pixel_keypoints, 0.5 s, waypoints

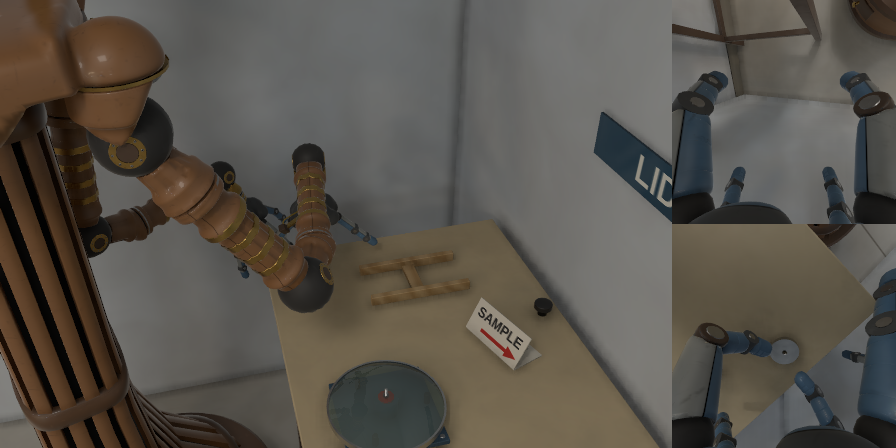R -47 74 1797, 7 80 59, -8 -59 81, 51, tips 0 -35 165, 145 0 158, 0 36 165, -146 0 158. L -212 68 2056, 38 71 59, -49 70 -52, 195, tips 0 110 179, 110 0 179, 0 -110 179, -110 0 179. Base. Camera 1911, -5 -82 -57

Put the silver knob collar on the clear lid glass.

R479498511483566507482539511t500500500i500500499m500500500r500500500 L411489500409571500448495500 B500500500
